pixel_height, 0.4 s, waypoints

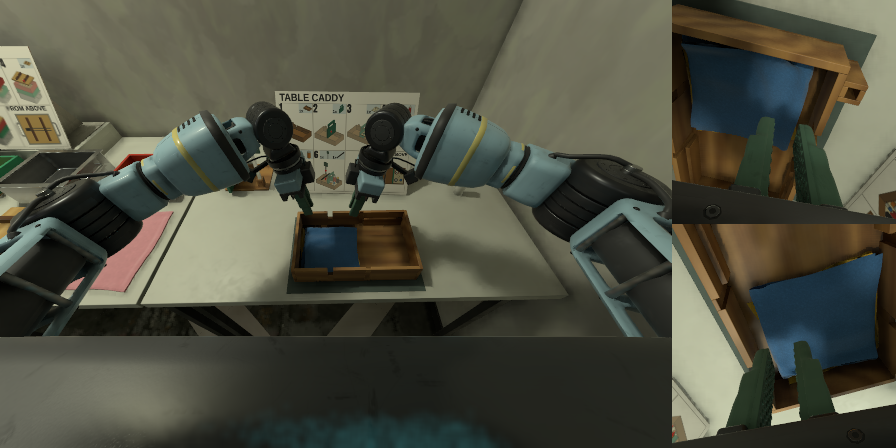R 44 412 374, -24 97 -7, -1 -7 -100, 17. L -71 411 377, 24 97 -7, 0 7 100, 17. Base. Head 0 52. Camera 540, 0 79 62, 100 0 0

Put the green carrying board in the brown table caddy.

R352207126500500500500 L306205128500500500500 B528540435
